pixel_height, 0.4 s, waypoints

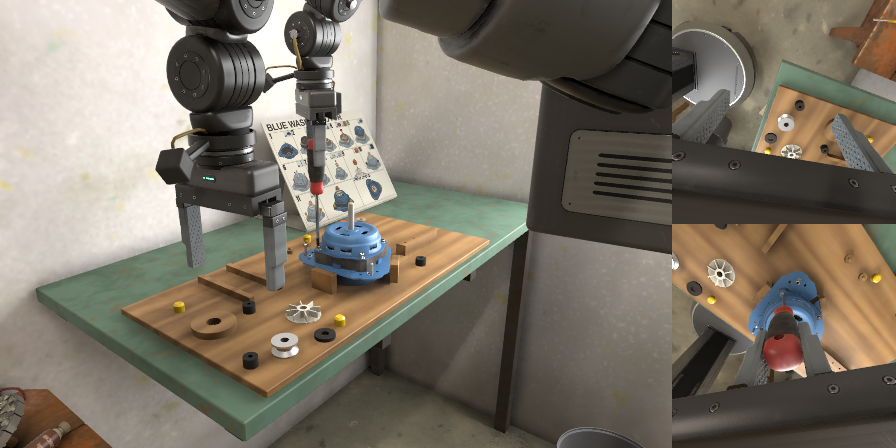R -37 177 901, 1 100 1, -29 0 96, 31. L -118 225 522, 0 100 0, -84 0 54, 110. Base. Camera 430, 0 32 95, 100 1 0

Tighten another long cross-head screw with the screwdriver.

R316156254500385500469 L233265205 B500500500
